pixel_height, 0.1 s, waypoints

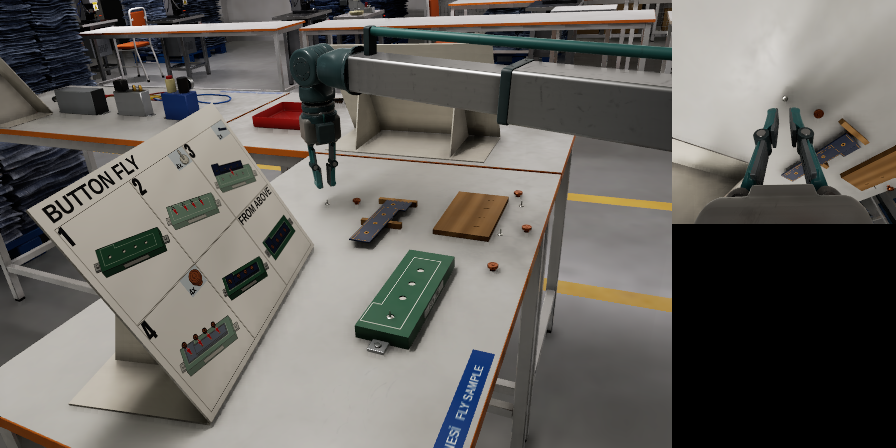R -56 408 1050, -1 100 2, 95 0 30, 14. Base. Camera 468, -4 44 90, 100 8 0

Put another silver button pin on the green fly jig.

R323181045500500500500 B500500500
